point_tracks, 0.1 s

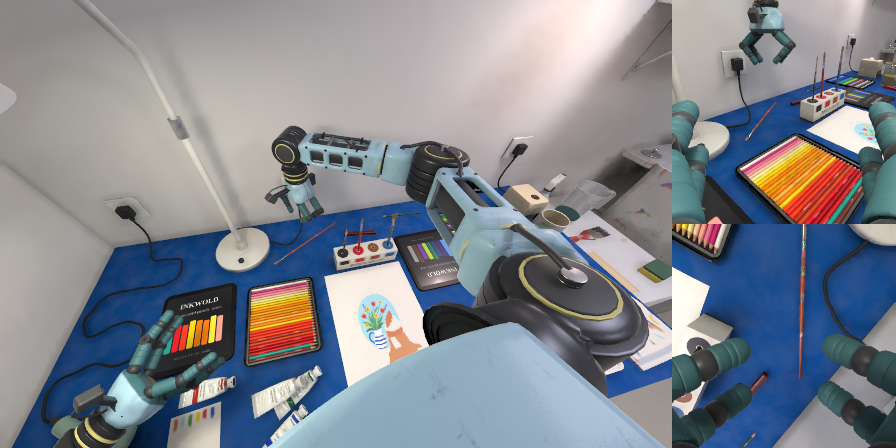R -98 -26 663, 1 67 75, -67 -55 50, 42, tips 19 -27 112, 19 31 116, -19 31 116, -19 -30 115. L -274 220 427, 55 -62 55, 83 42 -36, 112, tips 19 66 131, 19 -66 131, -19 -66 131, -19 66 131. Base. Head -34 49. Camera 659, 0 -66 -75
0: (296.3, 181.5, 0.573)
1: (308.2, 219.9, 0.648)
2: (295.7, 208.7, 0.678)
3: (0.019, -0.027, 0.112)
4: (0.019, 0.031, 0.116)
5: (-0.019, 0.031, 0.116)
6: (-0.019, -0.030, 0.115)
10: (122.3, 407.3, 0.360)
11: (212.4, 361.4, 0.403)
12: (170.6, 319.2, 0.450)
13: (0.019, 0.066, 0.131)
14: (0.019, -0.066, 0.131)
15: (-0.019, -0.066, 0.131)
16: (-0.019, 0.066, 0.131)
base: (0.000, 0.000, 0.000)
head: (-0.599, 0.852)

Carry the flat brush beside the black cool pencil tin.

0: (296.8, 191.4, 0.610)
1: (306.3, 225.2, 0.688)
2: (297.3, 216.8, 0.711)
3: (0.019, -0.018, 0.109)
4: (0.019, 0.022, 0.109)
5: (-0.019, 0.023, 0.109)
6: (-0.019, -0.021, 0.109)
10: (122.3, 407.4, 0.360)
11: (212.4, 361.6, 0.403)
12: (170.7, 319.3, 0.450)
